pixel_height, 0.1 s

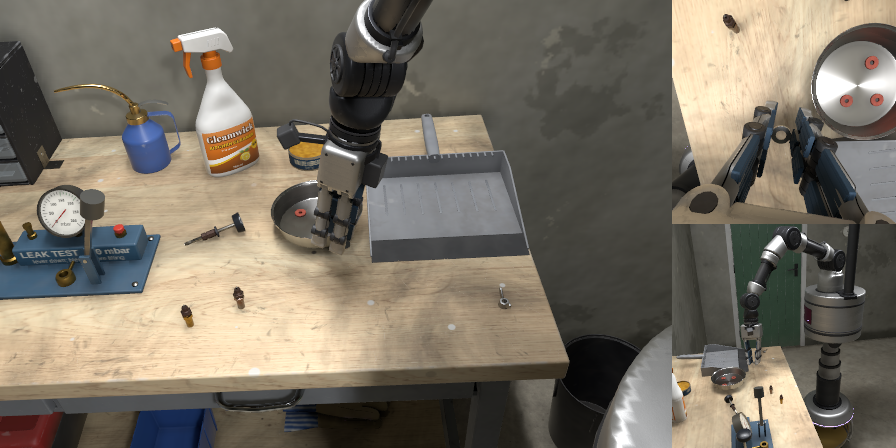R -40 565 646, -22 98 1, 36 7 93, 24. Camera 657, -4 65 76, 100 7 0

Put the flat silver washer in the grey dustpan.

R365210093503513505498
